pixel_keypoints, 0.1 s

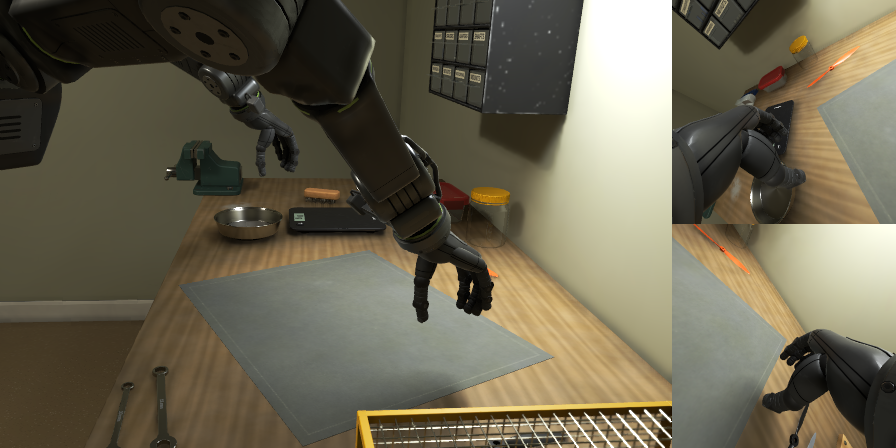R 134 104 724, -2 95 32, 87 -14 48, 52, tips 13 8 104, 18 72 106, 3 72 105, -10 72 102, -23 75 91. L -112 -105 1097, -3 95 31, -74 19 -64, 51, tips 13 -8 105, 18 -72 106, 3 -72 105, -10 -72 102, -23 -75 91. Camera 426, 3 -95 -31

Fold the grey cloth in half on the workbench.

R611517511583660512624642508t500504500i500498500m500498500r500498500l500496500 L447369497433468501462460494t500496500i500502500m500502500r500502500l500504500
